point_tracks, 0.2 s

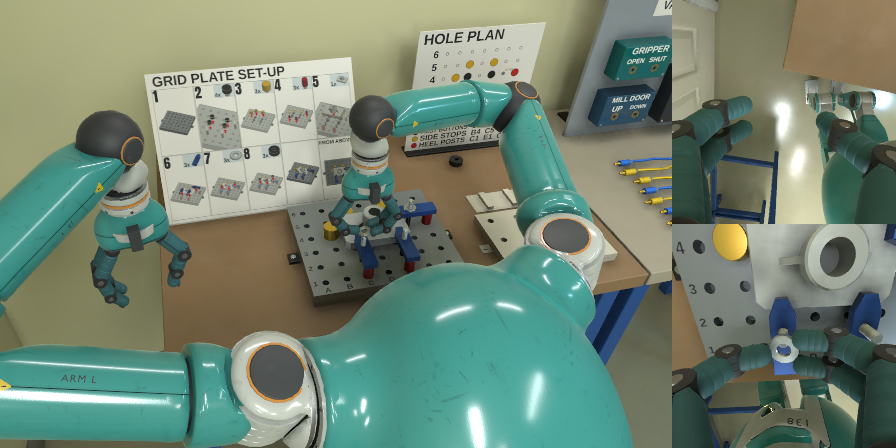R 52 15 1046, -2 76 65, 97 -15 20, 15, tips 0 -18 130, 12 14 130, -12 14 130. L -264 85 810, -4 76 65, 92 -24 33, 54, tips 0 36 145, 12 -34 146, -12 -35 146. Base. Camera 787, 3 -76 -65
0: (367.2, 177.7, 0.968)
1: (354.3, 232.9, 1.043)
2: (372.8, 229.9, 1.050)
3: (0.000, -0.018, 0.130)
4: (0.012, 0.014, 0.130)
5: (-0.012, 0.014, 0.130)
10: (129.2, 218.3, 0.732)
11: (172.5, 276.9, 0.822)
12: (118.7, 291.1, 0.798)
13: (0.000, 0.036, 0.145)
14: (0.012, -0.034, 0.146)
15: (-0.012, -0.035, 0.146)
base: (0.000, 0.000, 0.000)

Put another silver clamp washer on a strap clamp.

0: (366.7, 178.4, 0.968)
1: (357.5, 233.1, 1.044)
2: (368.1, 231.4, 1.048)
3: (0.000, -0.014, 0.128)
4: (0.012, 0.012, 0.129)
5: (-0.012, 0.013, 0.129)
10: (129.3, 218.4, 0.732)
11: (172.7, 276.9, 0.822)
12: (118.7, 291.2, 0.798)
13: (0.000, 0.037, 0.145)
15: (-0.012, -0.036, 0.146)
